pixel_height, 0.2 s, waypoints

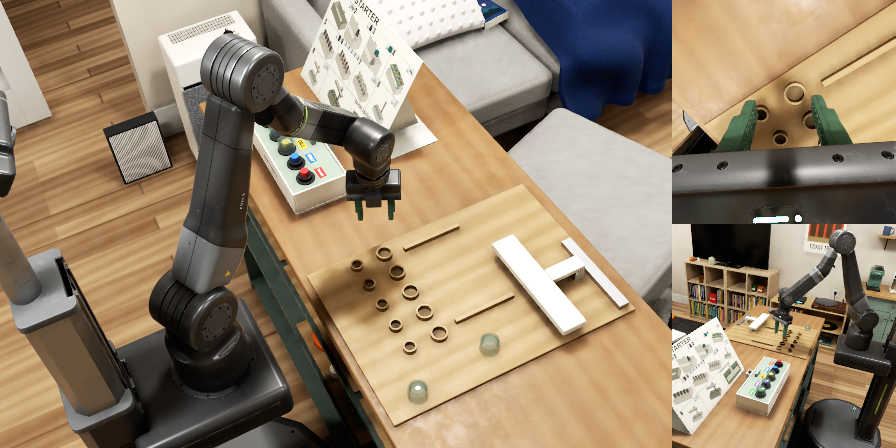R -25 1305 1171, 0 100 8, 100 1 -4, 54. Base. Camera 1432, -6 75 66, 100 8 0

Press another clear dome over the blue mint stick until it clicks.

R391228122498501499500 B500500500
